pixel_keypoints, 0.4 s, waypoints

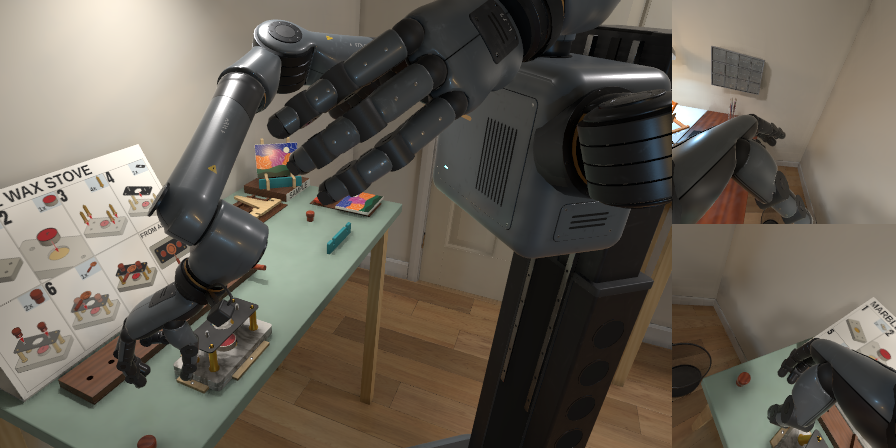R -232 199 622, -2 89 46, -100 1 -7, 41, tips 16 18 124, 26 76 125, 6 76 125, -13 40 67. L -7 -72 316, -80 46 39, 21 -38 90, 96, tips 17 13 122, 29 -106 123, 6 -107 125, -18 -107 121. Base. Camera 563, 3 -89 -45

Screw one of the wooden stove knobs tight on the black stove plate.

R292687452334786464280802444t500500500i500500500m500500500r500500500 L650174499506323500465370500t500500500i500500500m500500500r500500500 B500500500
